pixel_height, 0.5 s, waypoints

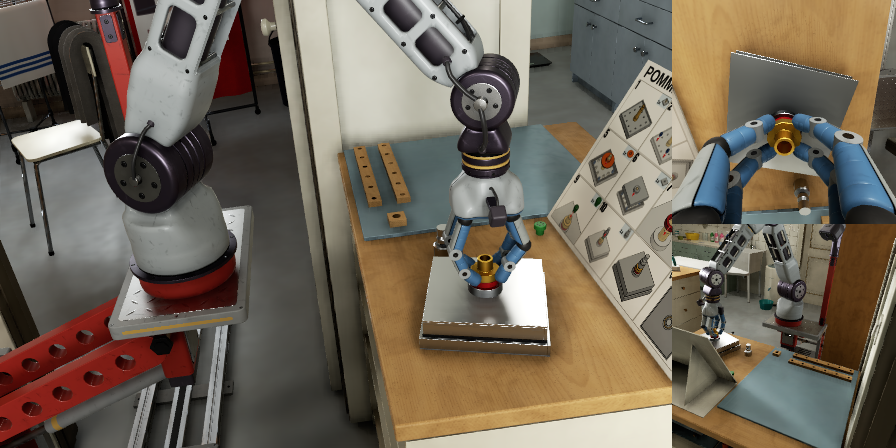R 151 519 773, 0 100 0, -100 0 -1, 18, tips 19 -17 146, 18 17 147, -18 17 146, -18 -16 146. Base. Camera 600, -5 48 87, 99 11 0

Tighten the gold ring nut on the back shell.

R485265082500512500502t500499500i500502500m500501500r500499500 B500500500
